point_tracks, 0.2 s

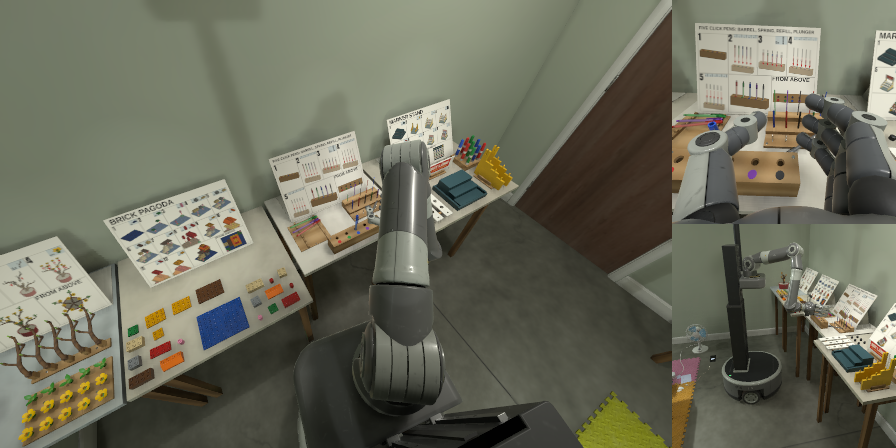R 168 -72 1058, -50 -57 65, 86 -39 33, 48, tips 0 -36 176, 30 36 178, 0 35 179, -30 30 177. Base. Head -20 52. Camera 1717, 0 -62 -79
0: (395.2, 221.9, 0.980)
1: (369.1, 208.5, 1.047)
2: (382.6, 202.3, 1.069)
3: (0.000, -0.036, 0.176)
4: (0.030, 0.036, 0.178)
5: (0.000, 0.035, 0.179)
6: (-0.030, 0.030, 0.177)
base: (0.000, 0.000, 0.000)
head: (-0.350, 0.903)

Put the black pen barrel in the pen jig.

0: (395.6, 216.6, 0.974)
1: (364.9, 208.4, 1.043)
2: (387.4, 198.1, 1.080)
3: (0.000, -0.061, 0.176)
4: (0.030, 0.058, 0.178)
5: (0.000, 0.058, 0.179)
6: (-0.030, 0.055, 0.179)
